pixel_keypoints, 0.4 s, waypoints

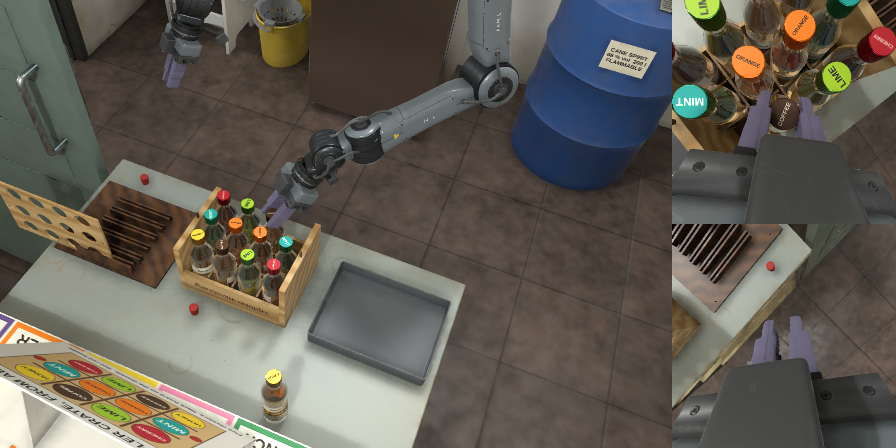R -391 -344 1489, -40 70 59, -52 -70 49, 15. L -142 -17 1382, -60 64 49, -38 -76 53, 29. Base. Camera 2134, 6 -60 -80

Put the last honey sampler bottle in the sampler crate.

R349217500 L466431499431472501440501497 B500500500
